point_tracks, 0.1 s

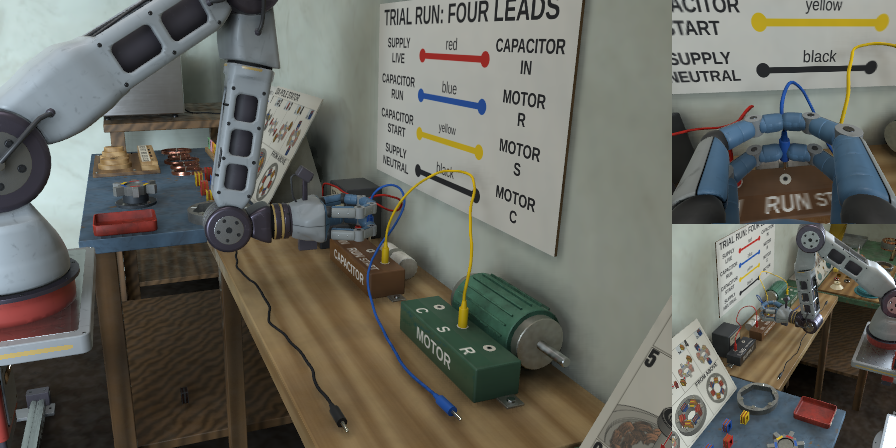R 66 -17 1058, 97 -8 24, 25 28 -93, 0, tips 18 -6 130, 18 4 131, -18 10 129, -18 -10 129. Base. Camera 404, 0 -96 -29
0: (305.3, 218.2, 1.029)
1: (371.9, 211.4, 1.067)
2: (375.5, 214.5, 1.048)
3: (0.018, -0.006, 0.130)
4: (0.018, 0.004, 0.131)
5: (-0.018, 0.010, 0.129)
6: (-0.018, -0.010, 0.129)
base: (0.000, 0.000, 0.000)

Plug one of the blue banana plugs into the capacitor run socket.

0: (304.8, 222.0, 1.032)
1: (371.2, 215.1, 1.070)
2: (374.8, 218.3, 1.051)
3: (0.018, 0.013, 0.114)
4: (0.018, -0.025, 0.104)
5: (-0.018, -0.018, 0.107)
6: (-0.018, 0.017, 0.107)
